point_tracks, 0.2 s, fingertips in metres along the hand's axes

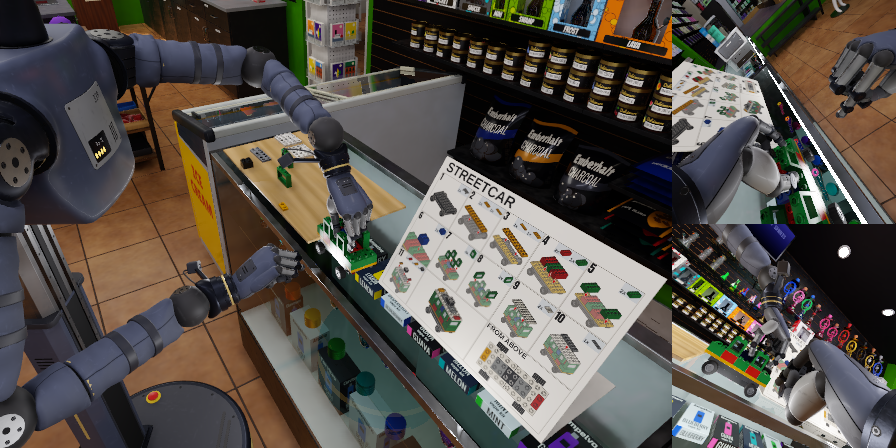R -73 89 917, 77 19 61, 45 -84 -31, 0, tips 21 44 80, 18 47 124, 6 43 74, -10 40 66, -22 39 60. L 16 33 971, 0 83 56, -49 -49 72, 25, tips 15 -19 124, 15 -75 125, 6 -43 74, -10 -41 64, -22 -39 57. Base. Camera 674, 0 -82 -58
0: (244.9, 258.9, 0.844)
1: (296.2, 271.3, 0.920)
2: (300.4, 263.2, 0.914)
3 thumb: (0.021, 0.044, 0.080)
4 index: (0.018, 0.047, 0.124)
5 middle: (0.006, 0.043, 0.074)
6 ring: (-0.010, 0.040, 0.066)
7 little: (-0.022, 0.039, 0.060)
10: (343.6, 189.4, 0.904)
11: (337.5, 233.1, 0.988)
12: (348.2, 244.1, 0.955)
13 thumb: (0.015, -0.019, 0.124)
14 index: (0.015, -0.075, 0.125)
15 middle: (0.006, -0.043, 0.074)
16 ring: (-0.010, -0.041, 0.064)
17 little: (-0.022, -0.039, 0.057)
base: (0.000, 0.000, 0.000)

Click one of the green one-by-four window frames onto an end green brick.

0: (244.9, 258.8, 0.844)
1: (296.2, 271.2, 0.920)
2: (300.4, 263.1, 0.914)
3 thumb: (0.021, 0.045, 0.080)
4 index: (0.017, 0.047, 0.124)
10: (343.8, 184.2, 0.897)
11: (337.6, 228.6, 0.981)
12: (348.4, 239.6, 0.948)
14 index: (0.015, -0.074, 0.125)
15 middle: (0.006, -0.044, 0.074)
16 ring: (-0.010, -0.041, 0.065)
17 little: (-0.021, -0.039, 0.059)
